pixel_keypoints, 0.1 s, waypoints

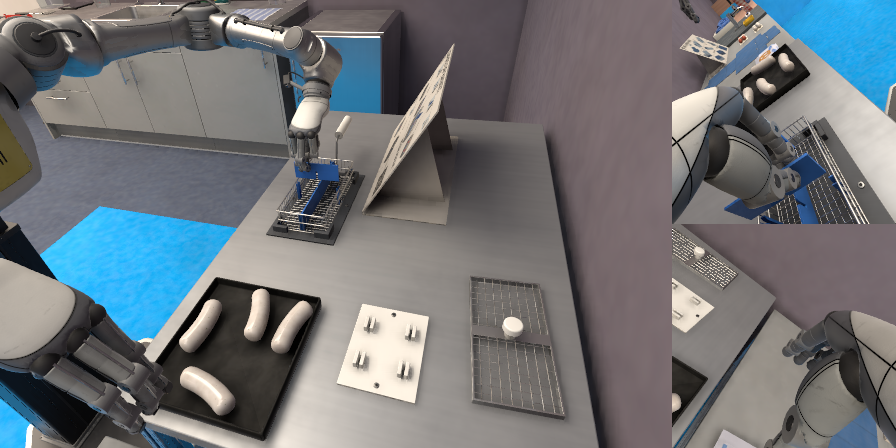R -219 138 368, 7 77 63, 95 13 -26, 104, tips 9 -10 133, 25 112 135, 7 113 135, -11 113 131. L -70 -137 926, 5 84 54, 29 -53 80, 0, tips 17 -43 134, 24 -56 135, 9 -56 134, -12 -47 60. Base. Camera 583, -7 -77 -63

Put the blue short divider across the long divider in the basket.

R189593499211702500318748499 L464337502471410506467417500t509473487i498515493m497511494r500500500 B500500500
